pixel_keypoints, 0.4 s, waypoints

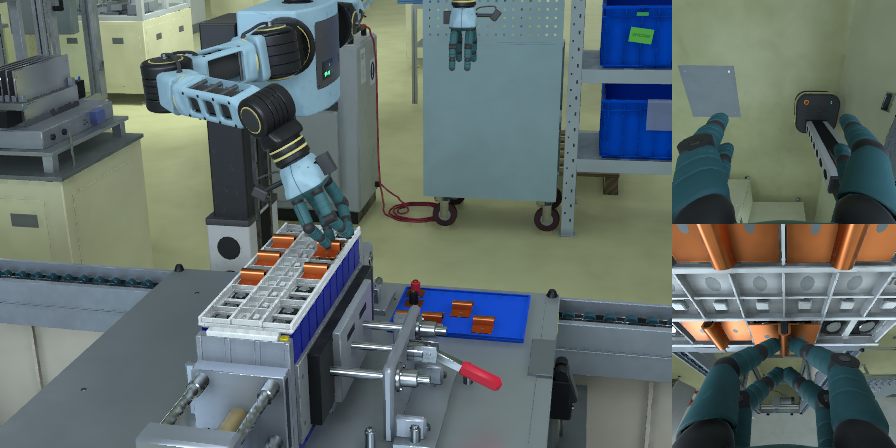R 1 16 1475, 49 86 17, 25 -33 91, 6, tips 18 -10 130, 19 12 130, -19 5 130, -19 -6 130. L 317 -407 2346, 3 94 33, -25 33 -91, 112, tips 19 66 131, 19 -66 131, -19 -66 131, -19 66 131. Base. Camera 734, -3 -94 -33

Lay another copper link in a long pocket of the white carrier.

R462423502498525504502518500t500507497i500489495m500489494r500511495 L626183500622263500628250500 B500500500
